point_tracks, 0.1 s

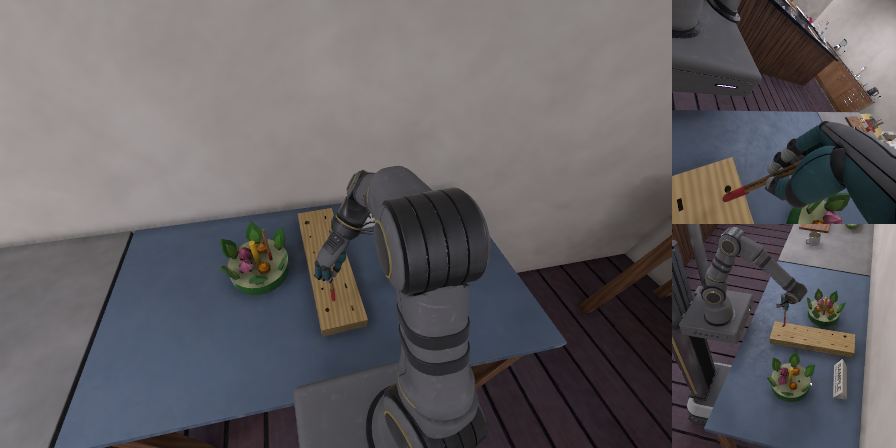R -12 118 656, 0 68 74, -75 49 -45, 1, tips 13 31 104, 20 45 105, 5 45 105. Base. Camera 745, 0 -68 -73
0: (329.2, 241.5, 0.568)
1: (333.4, 272.1, 0.661)
2: (326.3, 277.4, 0.651)
3: (0.013, 0.031, 0.104)
4: (0.020, 0.045, 0.105)
5: (0.005, 0.045, 0.105)
base: (0.000, 0.000, 0.000)

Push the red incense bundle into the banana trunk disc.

0: (347.9, 215.2, 0.582)
1: (349.1, 249.6, 0.674)
2: (342.2, 253.4, 0.666)
3: (0.013, 0.034, 0.103)
4: (0.019, 0.042, 0.104)
5: (0.005, 0.043, 0.104)
